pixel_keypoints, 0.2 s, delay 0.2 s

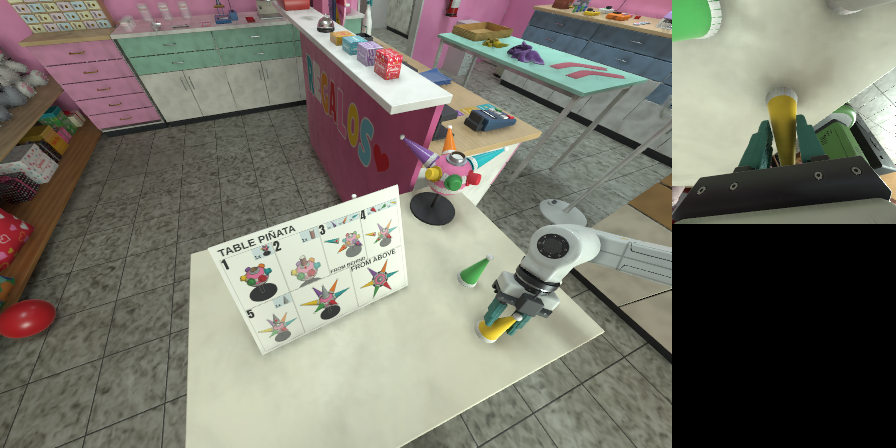R 383 231 524, -18 86 48, 91 33 -26, 35. Base. Head -20 52. Camera 1399, 0 -62 -79

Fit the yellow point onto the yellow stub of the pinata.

R692589496658642487667648505 B500500500 E500499
